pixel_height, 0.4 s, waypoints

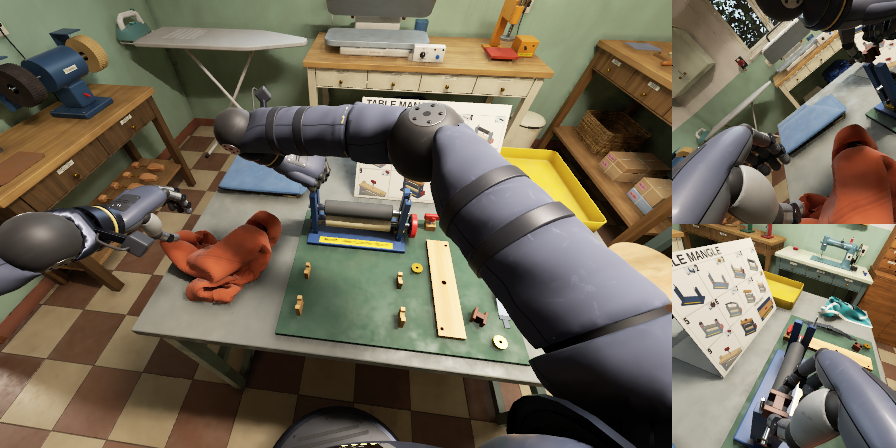R -54 411 498, 5 91 41, 99 0 -12, 11, tips 15 29 124, 16 65 125, 7 45 63, -10 43 56, -22 42 51. L -318 406 357, 5 94 34, -15 35 -93, 44, tips 15 -17 125, 21 -77 126, 4 -76 125, -12 -77 122, -27 -79 109. Base. Camera 614, 0 76 66, 100 0 0

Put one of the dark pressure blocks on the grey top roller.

R312182192500504500489t503514496i501486496m500500500r500499500l501499500 L178221207500500500499t500499500i500500500m500500500r500499500l500500500 B500500500
